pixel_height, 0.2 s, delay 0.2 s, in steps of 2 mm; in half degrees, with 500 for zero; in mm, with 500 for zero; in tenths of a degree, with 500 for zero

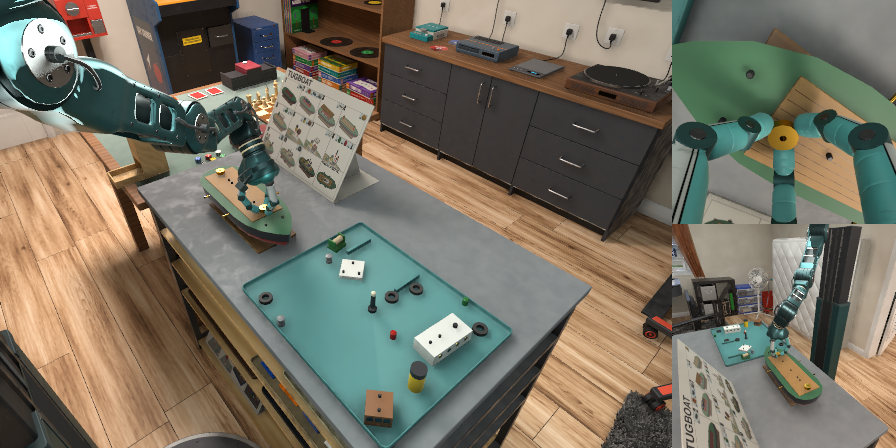R -189 651 883, 0 100 0, -69 0 72, 20, tips 0 -19 152, 16 9 151, -16 9 152. Base. Camera 1586, 0 63 78, 100 0 0

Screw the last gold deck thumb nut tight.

R263206468500422501502t500499500i501501499m500500500 B500500500
